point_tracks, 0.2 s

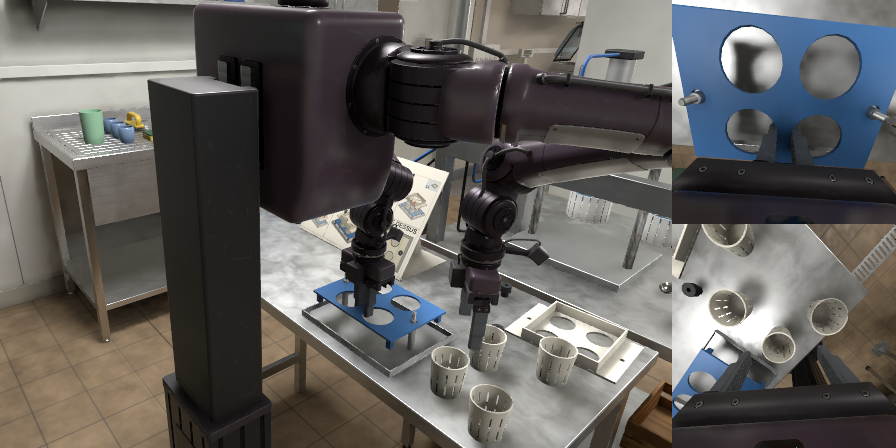R 228 171 879, -4 92 39, -7 39 -92, 89. L 58 174 1070, -5 92 40, 66 33 -68, 17. Base. Camera 1501, 4 -92 -39
0: (479.4, 260.7, 0.832)
1: (464.0, 306.2, 0.929)
2: (474.7, 342.7, 0.829)
10: (367.0, 255.3, 1.022)
11: (369.1, 310.9, 1.057)
12: (356.8, 303.1, 1.082)
base: (0.000, 0.000, 0.000)

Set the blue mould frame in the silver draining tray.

10: (366.7, 258.1, 1.025)
11: (366.1, 311.6, 1.066)
12: (359.4, 307.4, 1.080)
